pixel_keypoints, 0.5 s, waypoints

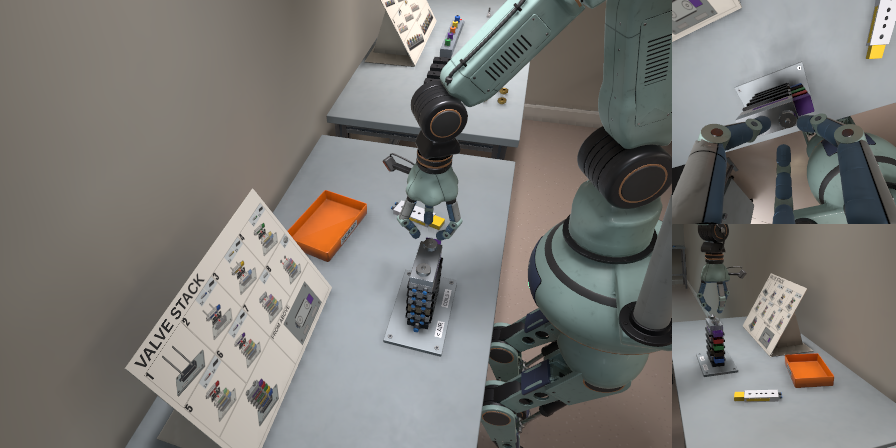R 176 7 949, 7 73 68, 93 -30 23, 36, tips 0 -26 146, 23 13 146, -23 13 146. Base. Camera 887, -6 -73 -68

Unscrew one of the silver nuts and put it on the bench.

R597456533580532530607519530t500500500i500500500m500500500
